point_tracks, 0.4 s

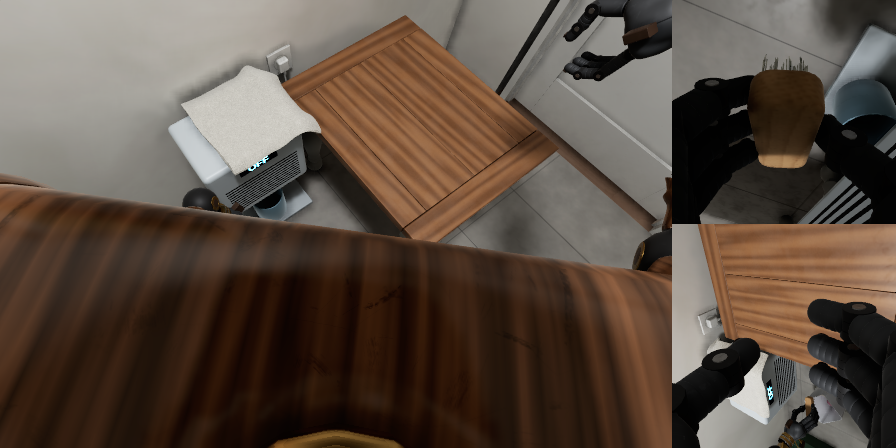R 428 -311 594, -34 -14 93, 49 82 30, 29, tips 0 -24 145, 23 23 146, 0 22 146, -23 23 146. L -254 31 966, 20 32 93, -79 -51 34, 31, tips 0 25 144, 23 -21 146, 0 -23 146, -23 -23 146. Head 8 69. Camera 1252, 0 -36 -93
0: (662.5, 17.5, 0.482)
1: (574.0, 33.1, 0.587)
2: (581.6, 60.3, 0.601)
3: (0.000, -0.024, 0.145)
4: (0.023, 0.023, 0.146)
5: (0.000, 0.022, 0.146)
6: (-0.023, 0.023, 0.146)
10: (225.5, 220.1, 0.855)
11: (240.2, 229.2, 0.975)
12: (252.6, 238.5, 0.957)
13: (0.000, 0.025, 0.144)
14: (0.023, -0.021, 0.146)
15: (0.000, -0.023, 0.146)
16: (-0.023, -0.023, 0.146)
head: (0.147, 1.200)

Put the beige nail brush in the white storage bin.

0: (662.3, 17.4, 0.482)
1: (573.8, 32.9, 0.587)
2: (581.5, 60.3, 0.601)
3: (0.000, -0.025, 0.145)
5: (0.000, 0.023, 0.147)
10: (203.1, 237.8, 0.890)
11: (217.8, 247.7, 1.006)
12: (227.6, 252.3, 0.997)
13: (0.000, 0.005, 0.137)
14: (0.023, -0.013, 0.144)
15: (0.000, -0.010, 0.142)
16: (-0.023, -0.010, 0.142)
